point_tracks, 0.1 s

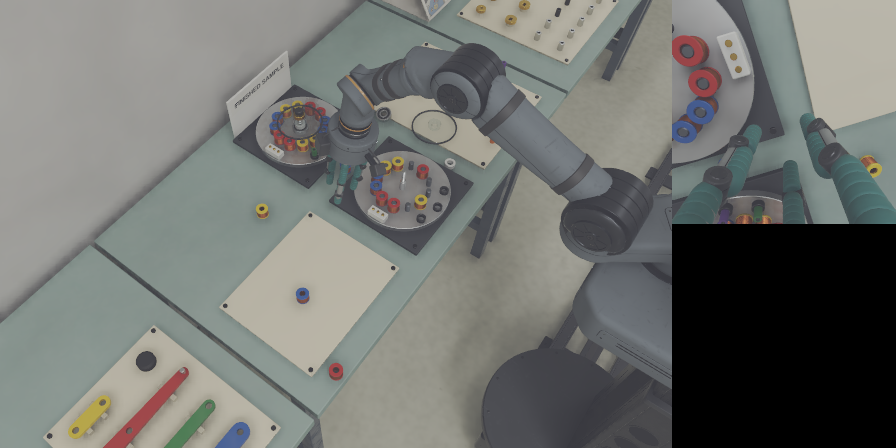R 10 -81 1361, -12 54 84, -19 81 -55, 46. Base. Camera 2035, -2 -55 -84
0: (347.3, 151.4, 1.261)
1: (342.5, 174.3, 1.379)
2: (337.0, 197.9, 1.343)
base: (0.000, 0.000, 0.000)

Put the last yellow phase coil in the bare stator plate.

0: (329.6, 153.3, 1.259)
1: (324.9, 175.9, 1.378)
2: (314.6, 198.1, 1.341)
